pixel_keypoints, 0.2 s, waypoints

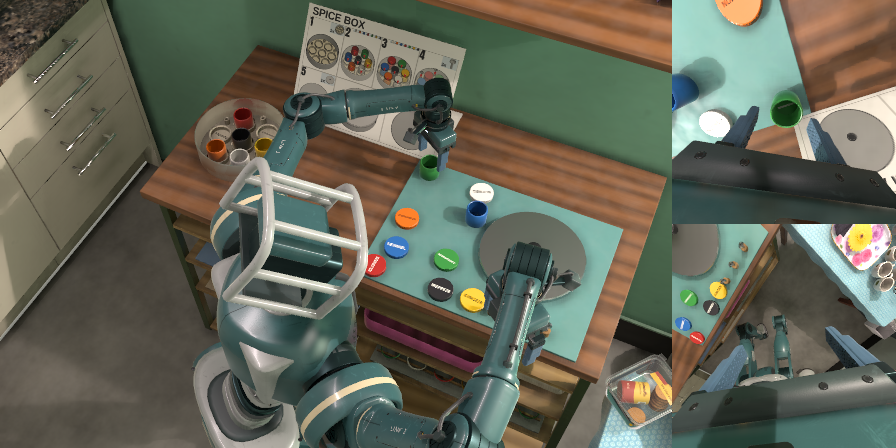R 298 183 1348, 4 58 81, 43 72 -54, 110. L 234 -166 1909, 4 58 82, -50 -70 51, 68. Base. Camera 2348, -4 -58 -81

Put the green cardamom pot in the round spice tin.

R681604500 L596354511583384511604422509 B500500500
